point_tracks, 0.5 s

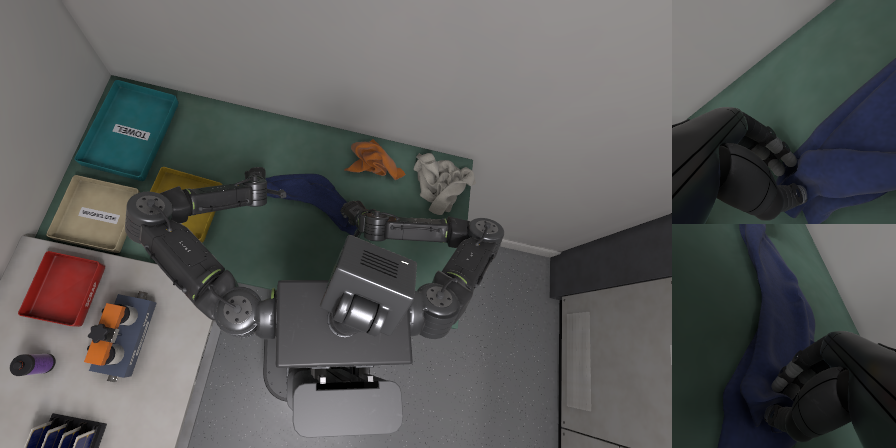R 43 -17 1271, -5 27 96, -54 -82 20, 14, tips 12 29 104, 17 55 105, 3 57 106, -11 57 103, -25 58 93. L -246 -130 1268, -11 30 95, 12 95 -29, 19, tips 13 -25 105, 18 -57 106, 3 -57 106, -11 -59 104, -25 -61 93. Base. Camera 1213, 11 -30 -95
0: (351.0, 206.6, 1.155)
1: (350.6, 221.9, 1.267)
2: (345.0, 213.6, 1.274)
3: (0.012, 0.029, 0.104)
4: (0.017, 0.055, 0.105)
5: (0.003, 0.057, 0.106)
6: (-0.011, 0.057, 0.103)
7: (-0.025, 0.058, 0.093)
10: (257.9, 168.2, 1.154)
11: (261.2, 189.4, 1.263)
12: (260.5, 178.5, 1.274)
13: (0.013, -0.025, 0.105)
14: (0.018, -0.057, 0.106)
15: (0.003, -0.057, 0.106)
16: (-0.011, -0.059, 0.104)
17: (-0.025, -0.061, 0.093)
base: (0.000, 0.000, 0.000)

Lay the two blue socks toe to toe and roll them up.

0: (355.1, 206.7, 1.144)
1: (355.8, 225.8, 1.253)
2: (344.8, 211.2, 1.264)
3: (0.013, 0.012, 0.104)
4: (0.017, 0.066, 0.105)
5: (0.003, 0.066, 0.105)
6: (-0.010, 0.066, 0.102)
7: (-0.023, 0.068, 0.092)
10: (255.2, 163.7, 1.127)
11: (258.0, 189.7, 1.231)
12: (258.9, 171.0, 1.251)
13: (0.013, -0.010, 0.104)
14: (0.017, -0.069, 0.105)
15: (0.003, -0.069, 0.105)
16: (-0.010, -0.068, 0.102)
17: (-0.023, -0.070, 0.092)
